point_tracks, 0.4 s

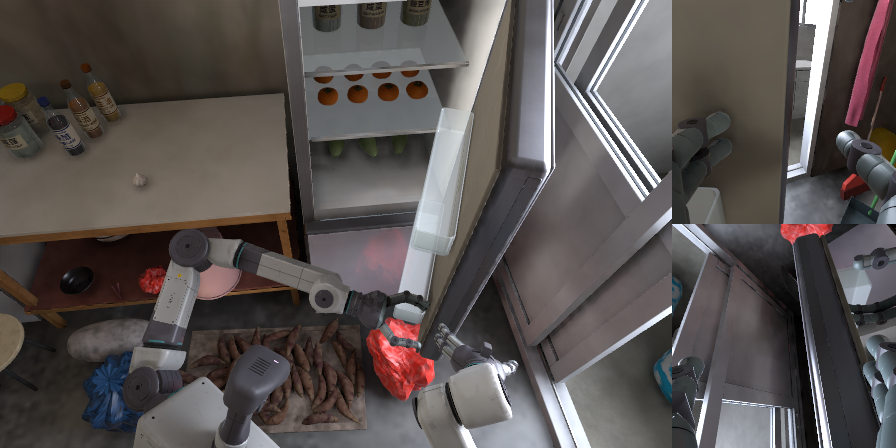R 279 250 858, 28 -2 96, -90 -36 25, 126, tips 0 -75 146, 12 74 147, -12 74 147. L 199 242 1035, 95 30 -8, -29 78 -55, 85, tips 0 52 146, 12 -51 147, -12 -51 147. Camera 1167, 0 -58 -81
0: (476.9, 368.7, 0.743)
1: (510.9, 364.3, 0.840)
2: (439.4, 332.4, 0.877)
3: (0.000, -0.075, 0.146)
4: (0.012, 0.074, 0.147)
5: (-0.012, 0.074, 0.147)
10: (369.9, 307.7, 1.045)
11: (413.5, 343.7, 1.006)
12: (421.4, 303.8, 1.064)
13: (0.000, 0.052, 0.146)
14: (0.012, -0.051, 0.147)
15: (-0.012, -0.051, 0.147)

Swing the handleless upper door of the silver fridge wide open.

0: (477.0, 368.7, 0.743)
1: (511.1, 364.4, 0.840)
2: (439.6, 332.5, 0.877)
10: (373.5, 309.0, 1.044)
11: (416.7, 345.6, 1.005)
12: (425.0, 305.9, 1.063)
